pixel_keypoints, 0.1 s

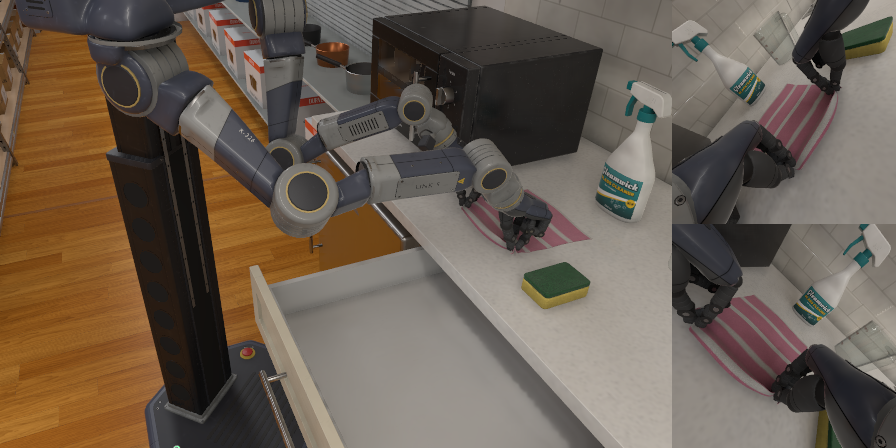R 340 33 1071, 6 82 57, 87 -32 38, 0, tips 15 39 126, 24 46 124, 6 48 126, -10 42 56, -22 42 51. L 280 -51 1198, 7 84 54, -98 -4 19, 0, tips 14 -38 126, 23 -47 125, 6 -47 125, -11 -43 56, -22 -42 51. Camera 783, 0 -83 -55

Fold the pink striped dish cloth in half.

R671444484660528486668522486t508548470i491480489m497477484r500500500l501499501 L617384489613463489623462489t508451470i493520488m496521485r500500500l501501501
